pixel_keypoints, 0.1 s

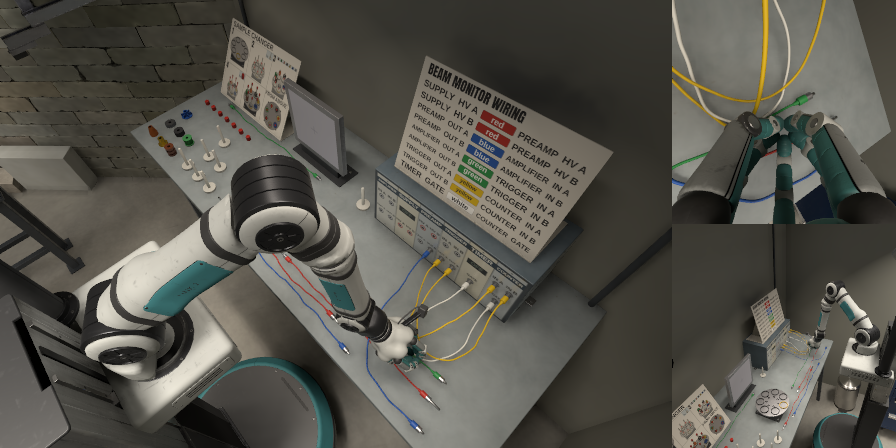R 189 319 979, 59 56 59, -45 83 -33, 10, tips 0 -13 147, 12 -4 146, 8 11 147, -7 11 147, -13 -4 147. Base. Camera 1064, -7 -56 -82

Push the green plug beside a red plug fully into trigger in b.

R552668508577693505573705508t500500500i500500500m500500500r500500500l500500500 B500500500
